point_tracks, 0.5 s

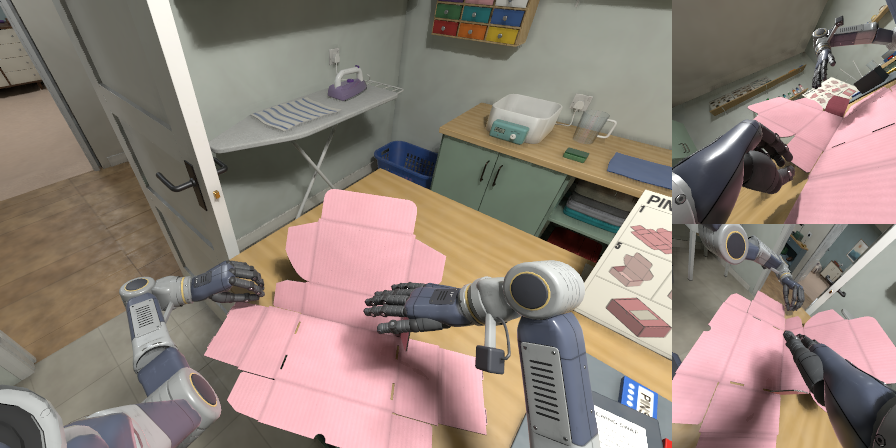R 145 203 550, 0 76 65, -84 -35 41, 29, tips 56 104 74, 27 144 97, 4 153 102, -17 145 98, -40 123 85. L -183 161 726, 75 36 55, -61 69 38, 5, tips 15 -37 124, 21 -57 125, 4 -57 125, -12 -58 121, -28 -60 109. Base. Head 14 40. Camera 1489, 0 -76 -65
0: (431.9, 297.6, 0.473)
1: (431.7, 346.6, 0.540)
2: (404.8, 332.4, 0.560)
3: (0.056, 0.104, 0.074)
4: (0.027, 0.144, 0.097)
5: (0.004, 0.153, 0.102)
6: (-0.017, 0.145, 0.098)
7: (-0.040, 0.123, 0.085)
10: (204.7, 279.1, 0.660)
11: (252.9, 296.2, 0.731)
12: (258.5, 289.5, 0.721)
13: (0.015, -0.037, 0.124)
14: (0.021, -0.057, 0.125)
15: (0.004, -0.057, 0.125)
16: (-0.012, -0.058, 0.121)
17: (-0.028, -0.060, 0.109)
base: (0.000, 0.000, 0.000)
head: (0.244, 0.702)

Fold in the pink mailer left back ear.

0: (432.3, 297.7, 0.473)
1: (431.9, 346.6, 0.540)
2: (405.1, 332.4, 0.561)
3: (0.055, 0.104, 0.074)
4: (0.027, 0.144, 0.096)
10: (233.5, 270.8, 0.707)
11: (275.8, 289.2, 0.775)
12: (281.5, 283.2, 0.766)
17: (-0.027, -0.060, 0.109)
